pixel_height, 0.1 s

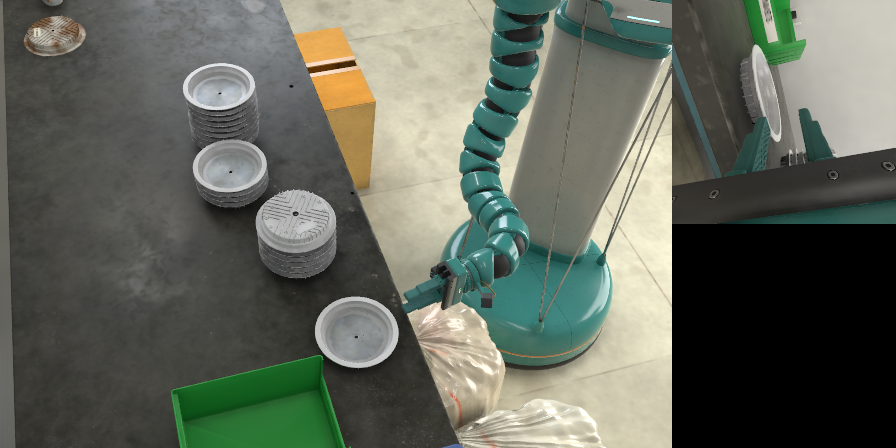R 179 1352 937, -88 1 -47, 0 -100 -1, 33. Camera 1406, 2 76 65, 100 -2 0

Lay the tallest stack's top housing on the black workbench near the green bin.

R414286100500501500540
